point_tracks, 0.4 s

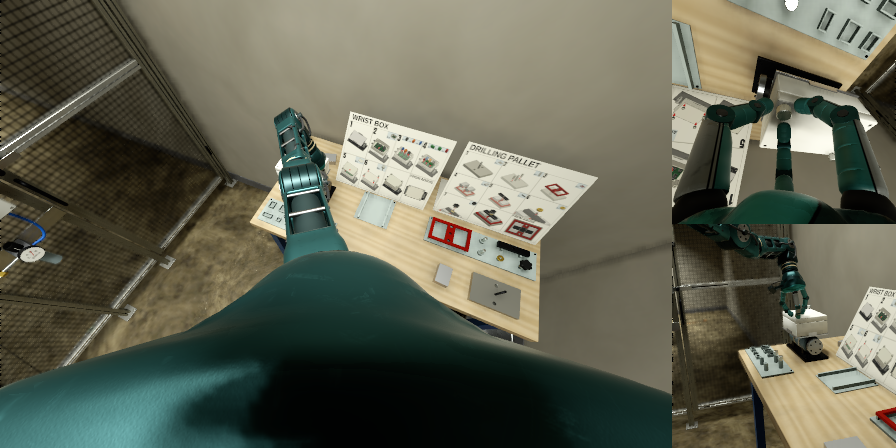R -86 -182 847, -4 27 96, -82 -56 12, 29, tips 0 -23 152, 20 11 152, -20 11 152. Base. Camera 853, 0 -45 -89
0: (310.4, 157.3, 0.731)
1: (317.7, 178.2, 0.844)
2: (307.1, 171.3, 0.850)
3: (0.000, -0.023, 0.152)
4: (0.020, 0.011, 0.152)
5: (-0.020, 0.011, 0.152)
base: (0.000, 0.000, 0.000)

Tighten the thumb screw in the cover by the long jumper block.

0: (309.3, 151.8, 0.742)
1: (318.8, 173.4, 0.852)
2: (306.0, 176.1, 0.847)
3: (0.000, -0.024, 0.152)
